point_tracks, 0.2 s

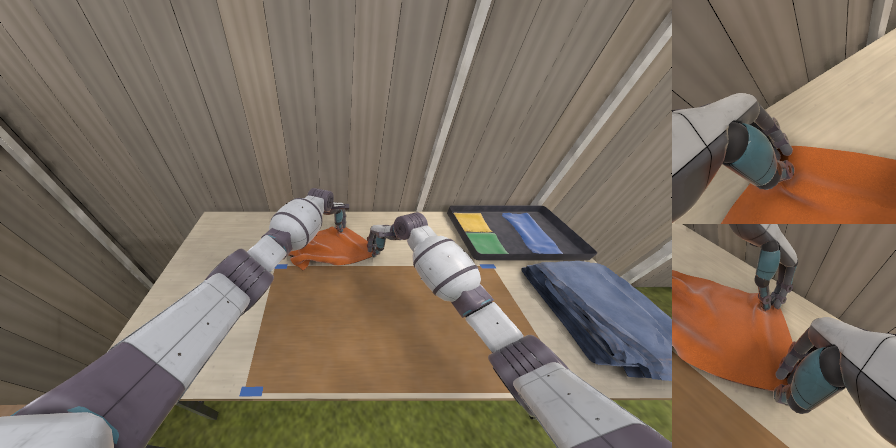R 159 115 955, -19 80 57, -24 -60 76, 9, tips 21 43 153, 30 73 155, 6 73 154. L 26 13 1068, 19 80 58, -21 60 -77, 10, tips 21 -43 153, 30 -73 155, 6 -74 154. Base. Head 0 42. Camera 1550, 0 -74 -67
0: (380.8, 227.7, 0.887)
1: (373.6, 252.4, 0.944)
2: (371.0, 247.6, 0.966)
3: (0.021, 0.043, 0.153)
4: (0.030, 0.073, 0.155)
5: (0.006, 0.073, 0.154)
10: (335.8, 204.6, 0.999)
11: (339.8, 227.7, 1.056)
12: (341.0, 223.9, 1.079)
13: (0.021, -0.043, 0.153)
14: (0.030, -0.073, 0.155)
15: (0.006, -0.074, 0.154)
base: (0.000, 0.000, 0.000)
head: (-0.001, 0.732)

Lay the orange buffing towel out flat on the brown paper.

0: (380.9, 227.8, 0.888)
1: (373.7, 252.5, 0.945)
2: (371.1, 247.6, 0.968)
5: (0.005, 0.075, 0.155)
10: (335.8, 204.9, 1.001)
11: (339.8, 228.1, 1.057)
12: (341.1, 224.1, 1.081)
15: (0.005, -0.076, 0.155)
head: (-0.001, 0.731)
